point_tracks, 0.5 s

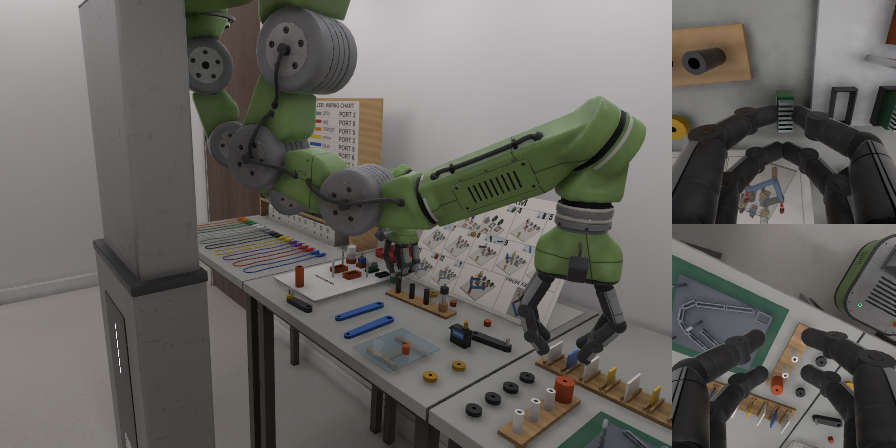R 287 149 579, -2 97 25, -90 -13 42, 30, tips 18 -23 146, 18 23 147, -18 23 147, -18 -23 147. L 178 131 1266, 2 95 31, -58 -24 78, 7, tips 19 12 146, 18 -11 145, -18 -6 145, -18 4 145. Base. Camera 480, 2 -97 -25
0: (576.9, 250.2, 0.549)
1: (584.9, 345.5, 0.569)
2: (541.2, 336.3, 0.590)
3: (0.018, -0.023, 0.146)
4: (0.018, 0.023, 0.147)
5: (-0.018, 0.023, 0.147)
6: (-0.018, -0.023, 0.147)
10: (400.8, 229.4, 1.230)
11: (396.4, 269.1, 1.277)
12: (403.1, 272.2, 1.256)
13: (0.019, 0.012, 0.146)
14: (0.018, -0.011, 0.145)
15: (-0.018, -0.006, 0.145)
16: (-0.018, 0.004, 0.145)
base: (0.000, 0.000, 0.000)

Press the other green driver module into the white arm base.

0: (576.2, 249.9, 0.549)
1: (584.4, 345.1, 0.569)
2: (540.7, 335.9, 0.590)
10: (400.2, 232.1, 1.232)
11: (396.9, 272.1, 1.276)
12: (401.9, 274.4, 1.261)
13: (0.018, -0.012, 0.133)
14: (0.018, 0.022, 0.126)
15: (-0.018, 0.026, 0.124)
16: (-0.018, -0.029, 0.122)
